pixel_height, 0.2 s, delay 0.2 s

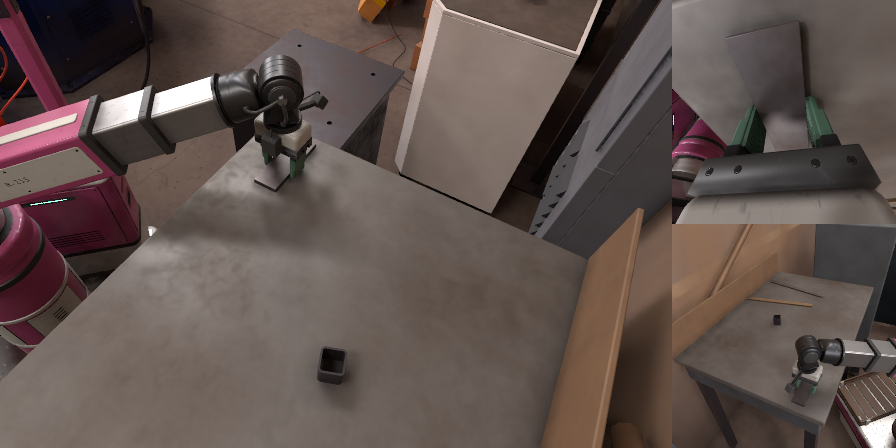R -62 644 626, 0 100 0, 87 0 -50, 50. Camera 656, 5 80 59, 100 -6 0

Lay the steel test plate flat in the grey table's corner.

R283161012500500500522
